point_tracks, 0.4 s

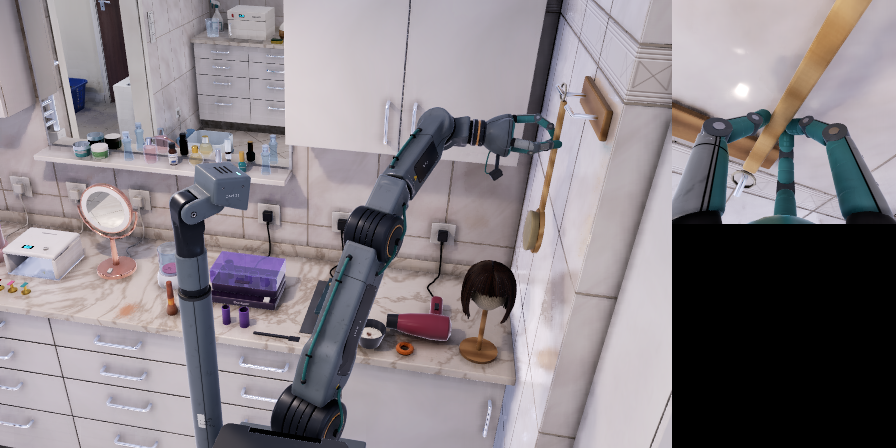R 479 -186 1372, 98 11 -14, 18 -47 86, 14, tips 0 -25 147, 7 7 143, -7 8 143. Camera 1267, 3 -87 -49
0: (496.8, 133.7, 1.389)
1: (553.4, 141.5, 1.358)
2: (551.5, 135.9, 1.387)
3: (0.000, -0.025, 0.147)
4: (0.007, 0.007, 0.143)
5: (-0.007, 0.008, 0.143)

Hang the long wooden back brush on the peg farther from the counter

0: (483.7, 128.8, 1.367)
1: (540.6, 135.4, 1.341)
2: (539.6, 132.1, 1.359)
3: (0.000, -0.011, 0.141)
4: (0.002, -0.001, 0.138)
5: (-0.001, 0.000, 0.138)
